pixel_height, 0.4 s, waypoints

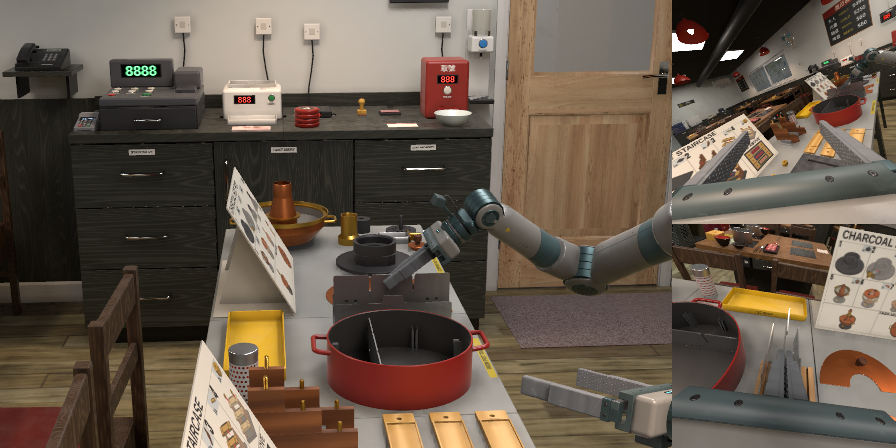R 116 709 1992, -78 62 -4, -6 -1 100, 2. L 297 563 1176, -71 7 70, 69 25 68, 128. Base. Camera 829, 0 28 96, 100 0 0

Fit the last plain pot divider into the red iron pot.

R392255188500480501498 L559382266 B500500500
